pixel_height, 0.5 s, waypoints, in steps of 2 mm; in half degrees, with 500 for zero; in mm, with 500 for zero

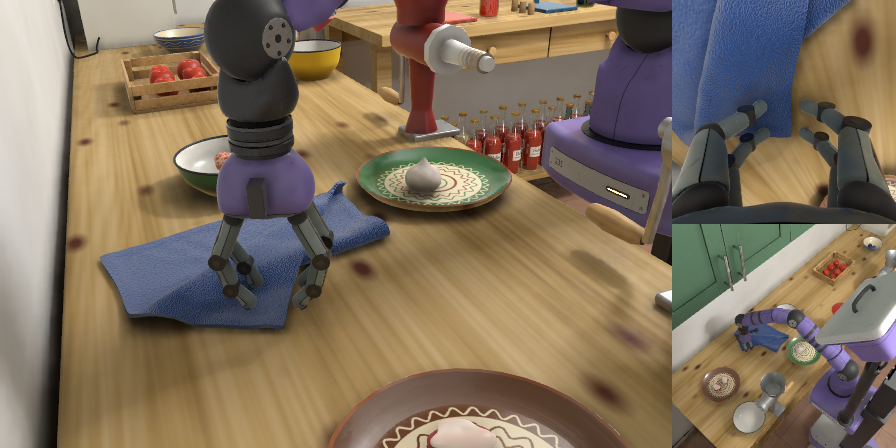R -75 343 536, 0 100 0, 100 0 -6, 36, tips 19 -26 146, 18 26 147, -18 26 146, -18 -26 146. Camera 1211, -2 46 89, 100 4 0

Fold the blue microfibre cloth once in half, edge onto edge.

R274298427501500501499t500501500i500498500m500500500r500501500
